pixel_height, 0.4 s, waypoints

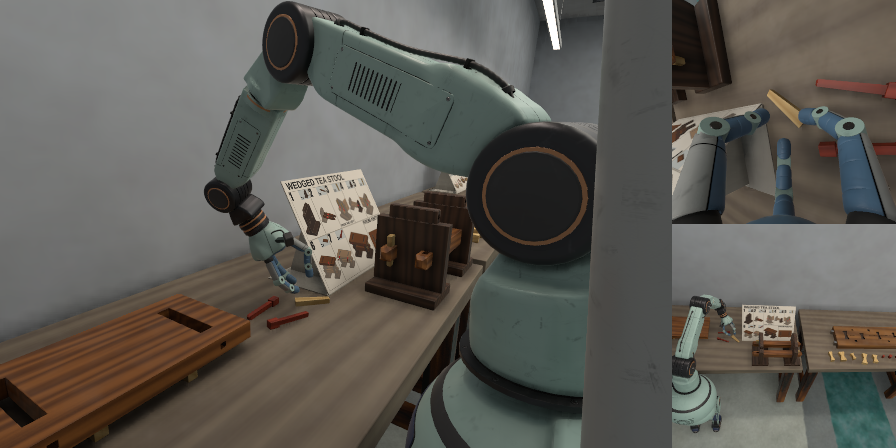R -74 337 801, 56 82 13, -80 58 -18, 39, tips 0 -27 146, 24 14 147, -24 14 147. Base. Camera 399, 1 25 97, 100 -4 0

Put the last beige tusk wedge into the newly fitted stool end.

R302295020500500500501t500500500i500501500m500500500 B500500500
